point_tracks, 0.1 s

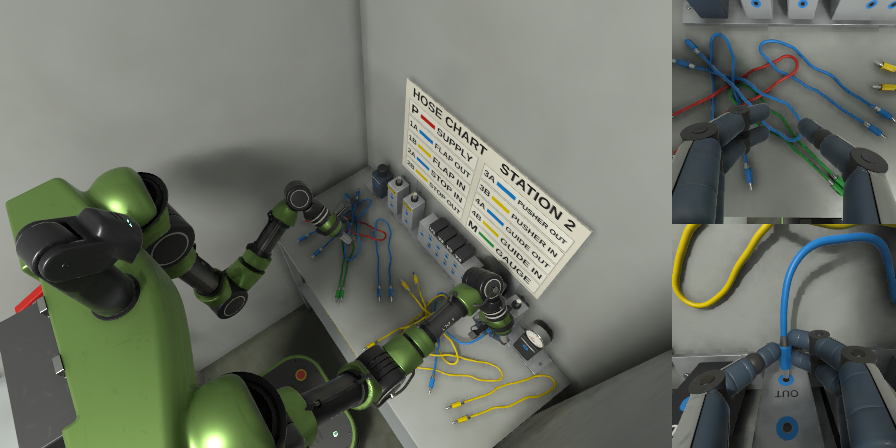R 434 303 1206, 15 49 86, -58 -66 47, 6, tips 0 -11 142, 12 12 145, -12 13 145. L 37 24 1320, 48 22 85, 48 74 -46, 25, tips 0 21 145, 12 -21 147, -12 -21 147. Base. Camera 1277, -10 -52 -85
0: (495.7, 317.5, 1.103)
1: (491.7, 333.8, 1.200)
2: (484.8, 326.6, 1.212)
3: (0.000, -0.011, 0.142)
4: (0.012, 0.012, 0.145)
5: (-0.012, 0.013, 0.145)
10: (328.0, 222.1, 1.218)
11: (350.7, 236.3, 1.309)
12: (343.5, 225.3, 1.330)
13: (0.000, 0.021, 0.145)
14: (0.012, -0.021, 0.147)
15: (-0.012, -0.021, 0.147)
base: (0.000, 0.000, 0.000)

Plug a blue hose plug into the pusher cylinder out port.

0: (495.6, 317.4, 1.103)
1: (490.9, 332.7, 1.202)
2: (485.5, 327.2, 1.211)
3: (0.000, -0.002, 0.138)
4: (0.012, 0.002, 0.141)
5: (-0.012, 0.004, 0.142)
10: (328.0, 222.2, 1.218)
11: (350.7, 236.3, 1.309)
12: (343.5, 225.4, 1.330)
13: (0.000, 0.022, 0.145)
